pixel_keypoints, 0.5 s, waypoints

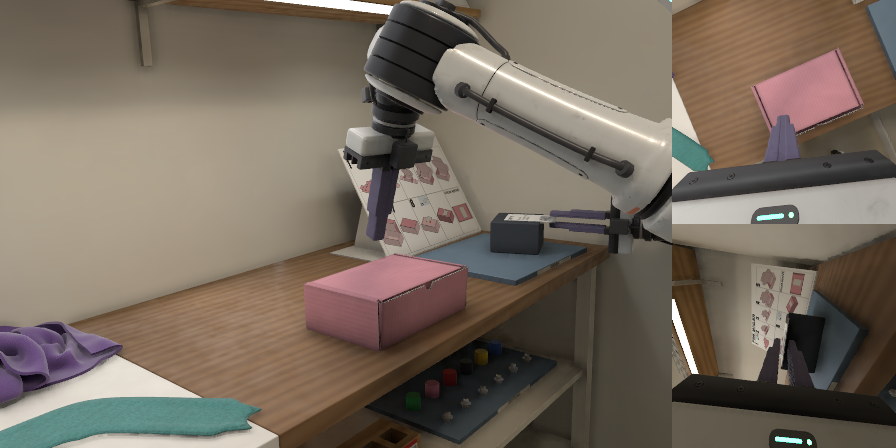R 512 -11 1421, -86 -7 51, 3 98 19, 14. L 63 10 961, -12 89 44, 85 -14 51, 0. Base. Camera 380, -4 -98 -20

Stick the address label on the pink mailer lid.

R771497501715484502716498500 L550402500545507501532510499
